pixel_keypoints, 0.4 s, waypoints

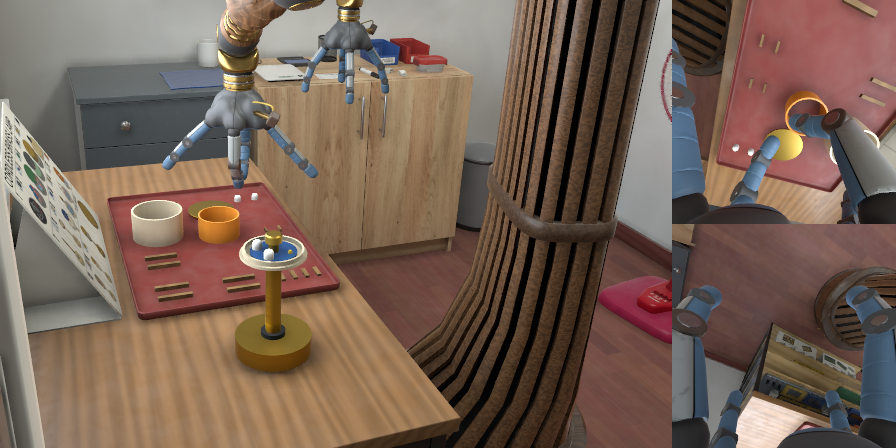R 26 -375 2051, -4 91 42, 9 42 -90, 195, tips 0 -110 179, 109 0 179, 0 109 179, -109 0 179. L -192 -97 1505, -4 91 41, -6 41 -91, 25, tips 0 22 179, 145 0 159, -1 -22 179, -146 0 158. Base. Camera 681, 4 -91 -42

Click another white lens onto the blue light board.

R510229500t500500500i500500500m500500500r500500500 L400345603399429600402416601t500500500i502500498m500500500r500500500 B500500500
